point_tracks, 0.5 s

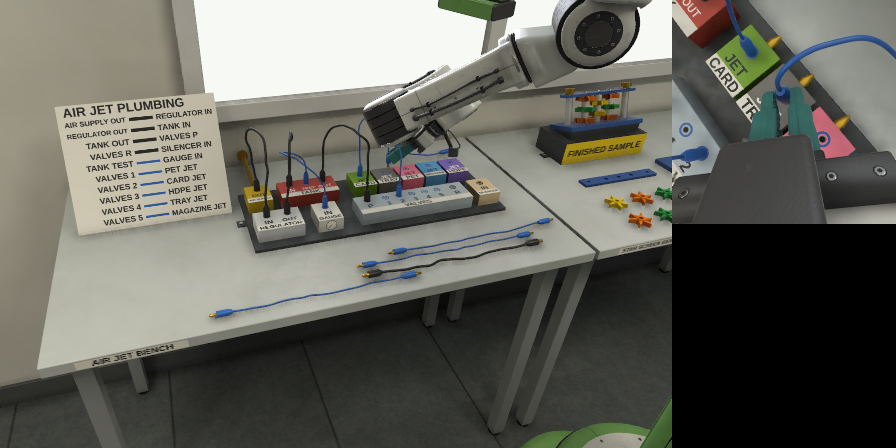R 156 -182 1410, -68 51 53, 21 -56 80, 12. Base. Camera 755, 2 -82 -57
0: (428.0, 127.7, 1.346)
1: (392.5, 157.5, 1.397)
2: (394.0, 152.0, 1.423)
base: (0.000, 0.000, 0.000)

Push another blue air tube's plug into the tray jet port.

0: (423.4, 129.4, 1.351)
1: (388.5, 158.0, 1.406)
2: (389.4, 154.5, 1.423)
